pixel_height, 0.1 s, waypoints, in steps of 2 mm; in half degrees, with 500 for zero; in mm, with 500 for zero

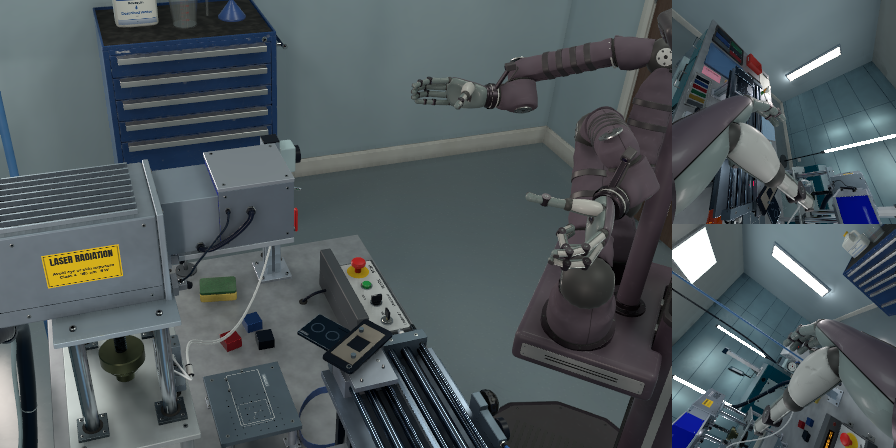R 277 818 1790, -71 -6 -71, -71 -2 71, 114, tips 15 -24 137, 21 109 141, 4 109 141, -13 110 136, -28 111 118. L 380 741 1110, -98 -3 -19, -17 -27 95, 114, tips 15 25 137, 24 -109 141, 6 -109 141, -9 -31 72, -22 -30 65. Camera 2103, 2 56 83, 100 -3 0

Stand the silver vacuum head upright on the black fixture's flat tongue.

R436096642500500500500 L542226683t500500500i499500500m500500500r500500498l500498498
